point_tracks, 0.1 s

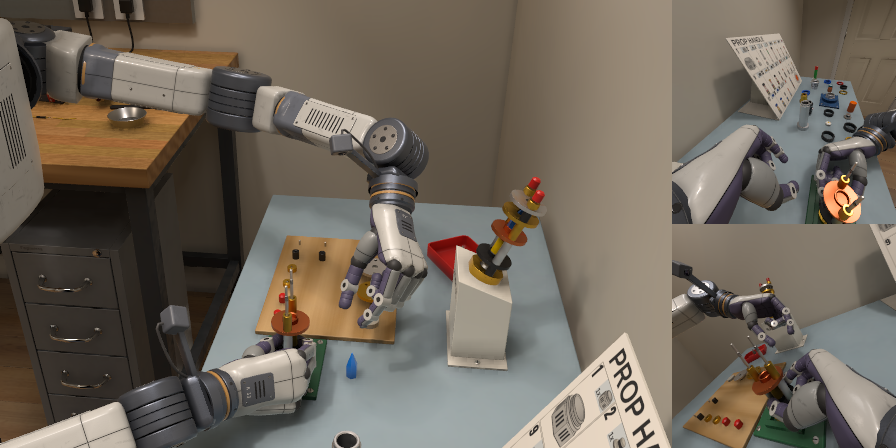R -60 160 949, 15 -15 98, 99 -4 -16, 7, tips 22 31 124, 17 63 125, 6 43 72, -10 40 64, -21 39 58. L 26 107 915, -49 86 14, -50 -41 76, 16, tips 15 -25 125, 15 -69 126, 6 -43 74, -10 -40 66, -21 -39 60. Base. Camera 1475, 1 -87 -50
0: (266.9, 377.4, 0.832)
1: (279.1, 344.9, 0.951)
2: (299.4, 344.6, 0.947)
3: (0.022, 0.031, 0.124)
4: (0.017, 0.063, 0.125)
5: (0.006, 0.043, 0.072)
6: (-0.010, 0.040, 0.064)
7: (-0.021, 0.039, 0.058)
10: (403.9, 226.0, 0.897)
11: (348.4, 300.3, 0.928)
12: (363.3, 314.7, 0.901)
13: (0.015, -0.025, 0.125)
14: (0.015, -0.069, 0.126)
15: (0.006, -0.043, 0.074)
16: (-0.010, -0.040, 0.066)
17: (-0.021, -0.039, 0.060)
base: (0.000, 0.000, 0.000)

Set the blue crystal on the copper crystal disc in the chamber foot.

0: (268.0, 384.1, 0.838)
1: (278.6, 352.3, 0.958)
2: (299.6, 352.3, 0.954)
3: (0.015, 0.030, 0.124)
4: (0.015, 0.063, 0.125)
10: (404.7, 243.3, 0.906)
11: (349.6, 316.1, 0.937)
12: (364.3, 330.9, 0.910)
13: (0.016, -0.025, 0.125)
